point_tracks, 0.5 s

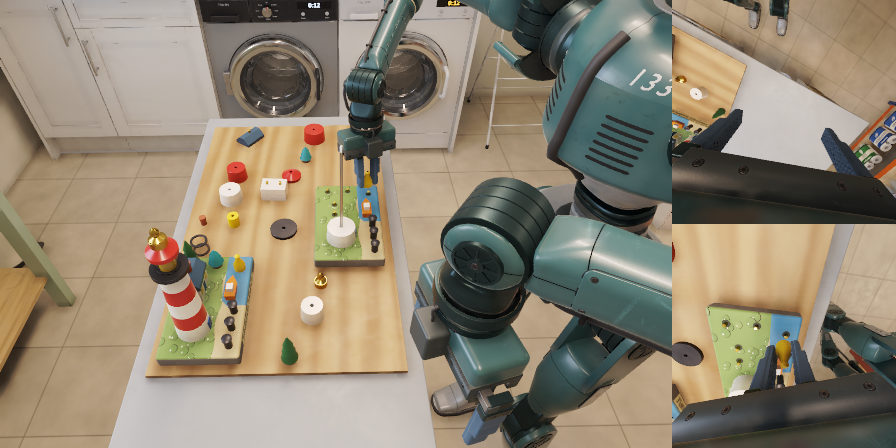R 67 -96 1010, 6 78 62, 93 -27 25, 21. L 113 151 472, 1 69 72, 27 69 -67, 110. Base. Camera 1595, -1 -69 -72
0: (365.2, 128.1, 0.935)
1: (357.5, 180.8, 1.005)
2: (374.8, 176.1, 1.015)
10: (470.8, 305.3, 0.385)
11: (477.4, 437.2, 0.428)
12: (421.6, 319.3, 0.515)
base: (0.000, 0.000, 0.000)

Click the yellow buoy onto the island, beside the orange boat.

0: (366.8, 133.1, 0.947)
1: (363.8, 183.5, 1.020)
2: (372.2, 181.2, 1.025)
10: (469.6, 306.1, 0.385)
11: (476.5, 437.9, 0.428)
12: (420.8, 320.0, 0.515)
